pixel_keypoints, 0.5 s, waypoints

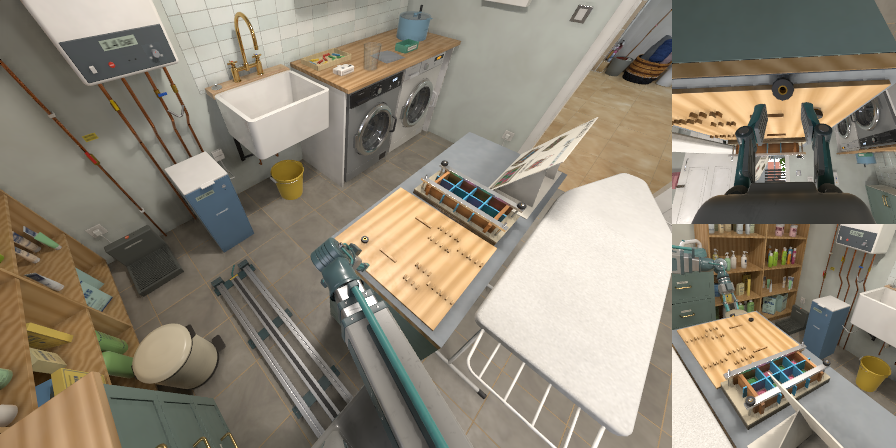R 77 124 813, 42 19 89, -68 -58 45, 42. Base. Camera 1613, 0 -62 -79

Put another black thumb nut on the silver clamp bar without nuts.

R509560532528570532514553529
